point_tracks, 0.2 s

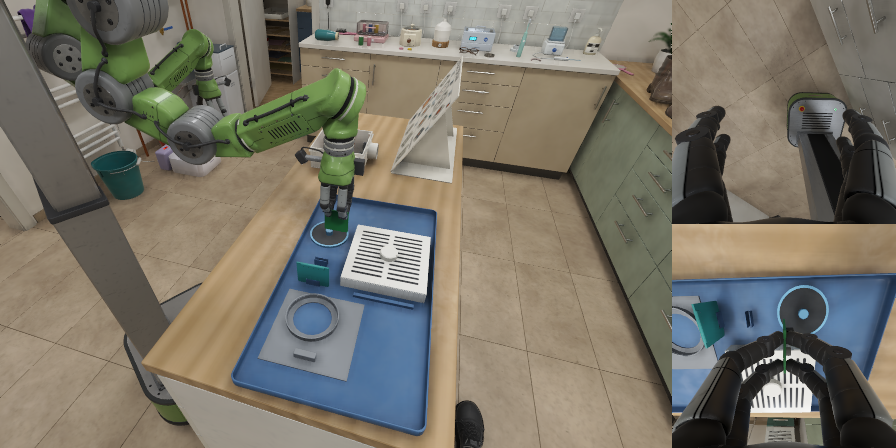R 3 -29 766, -2 77 63, 25 -61 75, 0, tips 19 -6 147, 18 8 147, -18 8 146, -18 -7 146. L -448 -382 1267, -1 77 64, 65 49 -57, 126, tips 18 74 147, 18 -74 147, -18 -74 147, -18 74 147. Base. Camera 581, 1 -77 -64
0: (337.5, 162.3, 0.690)
1: (335.0, 212.5, 0.758)
2: (337.3, 207.3, 0.773)
3: (0.019, -0.006, 0.147)
4: (0.018, 0.008, 0.147)
5: (-0.018, 0.008, 0.146)
6: (-0.018, -0.007, 0.146)
10: (206.1, 86.2, 1.190)
11: (222.7, 126.0, 1.225)
12: (204.8, 113.4, 1.309)
13: (0.018, 0.074, 0.147)
14: (0.018, -0.074, 0.147)
15: (-0.018, -0.074, 0.147)
16: (-0.018, 0.074, 0.147)
base: (0.000, 0.000, 0.000)

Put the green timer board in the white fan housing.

0: (339.7, 147.3, 0.728)
1: (337.3, 196.3, 0.797)
2: (339.4, 191.6, 0.812)
3: (0.019, 0.002, 0.144)
4: (0.018, -0.002, 0.142)
5: (-0.018, -0.002, 0.142)
6: (-0.018, 0.001, 0.143)
